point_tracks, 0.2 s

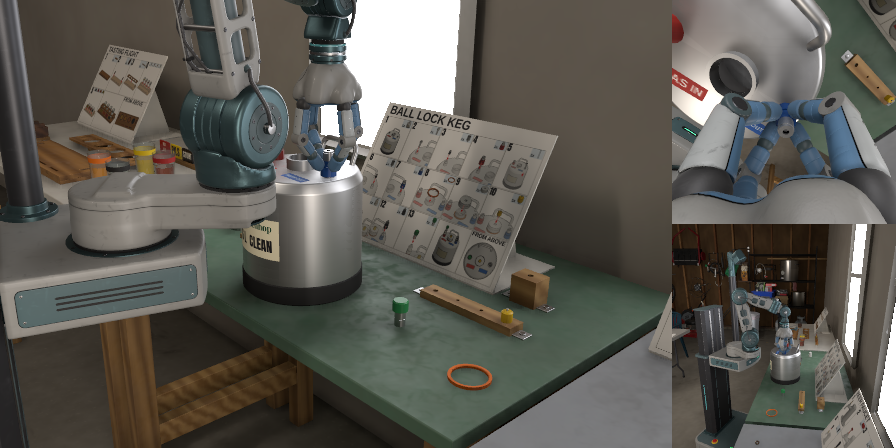R -14 -107 1206, -1 94 33, 56 28 -78, 17, tips 0 -17 156, 19 0 157, 0 20 156, -17 0 157. Base. Camera 554, 1 -94 -34
0: (326.7, 85.3, 1.166)
1: (320.2, 156.0, 1.220)
2: (332.7, 160.8, 1.191)
3: (0.000, -0.017, 0.156)
4: (0.019, 0.000, 0.157)
5: (0.000, 0.020, 0.156)
6: (-0.017, 0.000, 0.157)
base: (0.000, 0.000, 0.000)

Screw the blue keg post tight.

0: (328.0, 85.3, 1.167)
1: (327.0, 156.4, 1.218)
2: (328.1, 159.9, 1.197)
3: (0.000, -0.005, 0.150)
4: (0.000, -0.002, 0.147)
5: (0.000, 0.003, 0.147)
6: (0.002, -0.002, 0.146)
base: (0.000, 0.000, -0.001)
